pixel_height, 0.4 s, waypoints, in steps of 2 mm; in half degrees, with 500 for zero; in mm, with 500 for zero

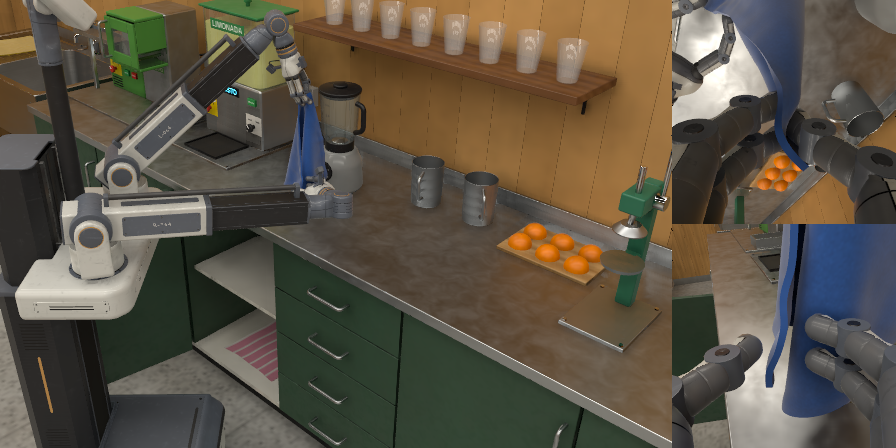R -91 992 2020, -47 17 87, 88 -1 48, 26, tips 0 -22 145, 12 21 147, -12 21 147. L -83 745 2089, 33 94 6, 33 -17 93, 0, tips 0 7 146, 12 -5 148, -12 -2 147. Camera 2073, 0 49 87, 100 -1 0

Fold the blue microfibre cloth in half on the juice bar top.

R302183541500500500499t500501500i500500500m500500500 L305099664500499500500t500476486i500521489m500518490
